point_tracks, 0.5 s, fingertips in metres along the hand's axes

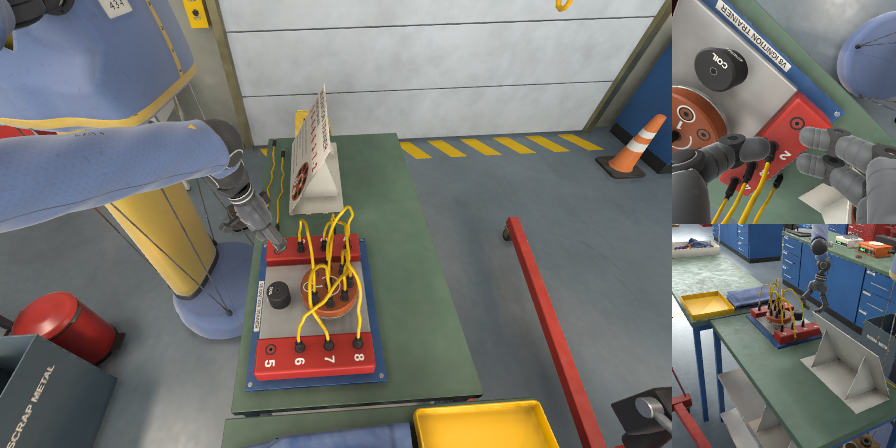R -171 44 856, 22 59 78, -65 -51 57, 28, tips 0 -26 159, 15 25 160, -15 24 160. Base. Camera 808, -1 -66 -75
0: (253.2, 212.0, 0.763)
1: (276.7, 244.2, 0.842)
2: (267.2, 234.7, 0.870)
3 thumb: (0.000, -0.026, 0.159)
4 index: (0.015, 0.025, 0.160)
5 middle: (-0.015, 0.024, 0.160)
base: (0.000, 0.000, 0.000)

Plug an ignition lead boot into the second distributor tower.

0: (255.7, 193.2, 0.838)
1: (274.3, 227.2, 0.911)
2: (261.4, 223.0, 0.931)
